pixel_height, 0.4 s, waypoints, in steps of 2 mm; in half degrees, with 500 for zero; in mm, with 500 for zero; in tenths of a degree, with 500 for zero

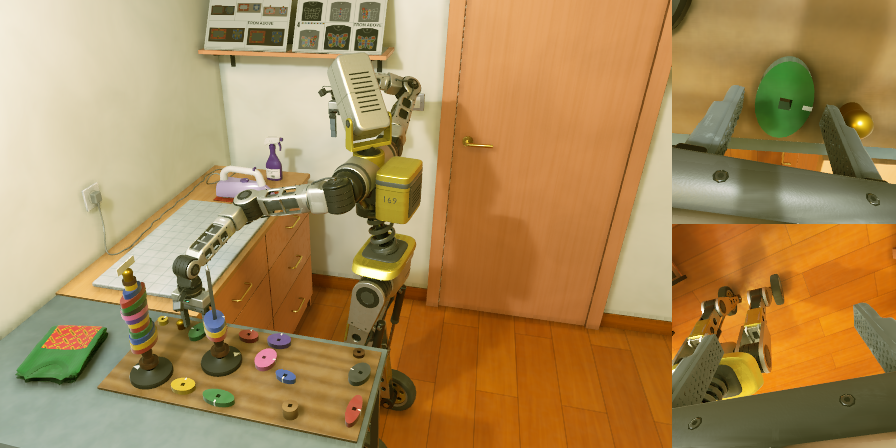R 6 638 1975, 0 100 0, 41 0 91, 110. L -437 1011 1257, 0 100 0, -92 0 39, 65. Base. Camera 1894, -1 47 88, 100 2 0

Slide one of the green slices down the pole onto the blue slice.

R339128628 L197328433500499500500
